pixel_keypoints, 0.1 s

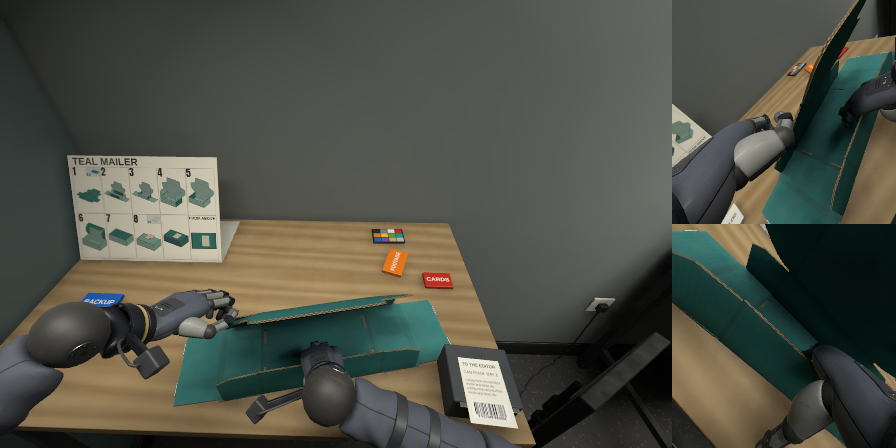R -36 325 616, 7 78 62, -25 -59 77, 96, tips 15 -13 123, 21 106 124, 4 107 125, -13 107 122, -28 104 102. L -222 205 545, 14 73 67, -44 65 -62, 0, tips 53 -89 73, 23 -81 105, 4 -84 111, -13 -78 106, -32 -68 91. Base. Camera 1521, 0 -77 -64

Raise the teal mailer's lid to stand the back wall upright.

R474694521488788509477704513t500500500i500500500m502505500r500499500l500500500 L343601514372666512379651512t500500500i500500500m500500500r500500500l500500500 B500500500
